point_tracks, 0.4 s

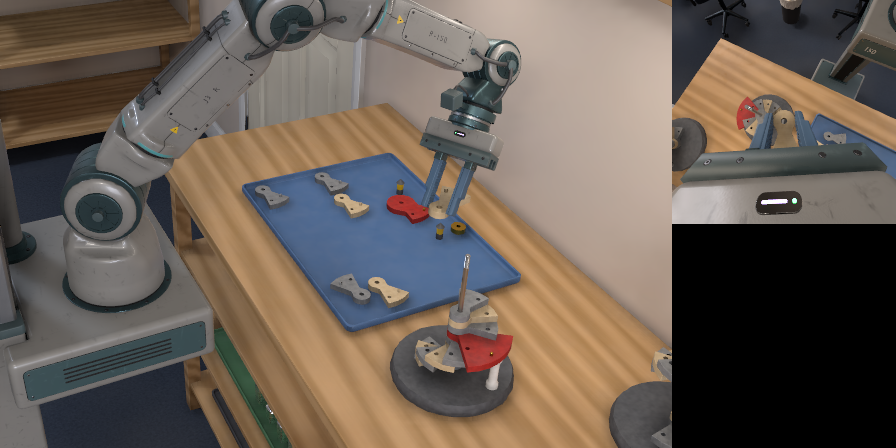R 157 -30 1386, -33 94 5, -85 -32 42, 30. Base. Camera 1024, 3 -83 -56
0: (466.5, 127.4, 1.380)
1: (454.4, 208.1, 1.376)
2: (424.6, 197.6, 1.397)
base: (0.000, 0.000, 0.000)

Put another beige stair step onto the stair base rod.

0: (468.0, 136.6, 1.361)
1: (467.7, 218.9, 1.356)
2: (440.0, 214.2, 1.364)
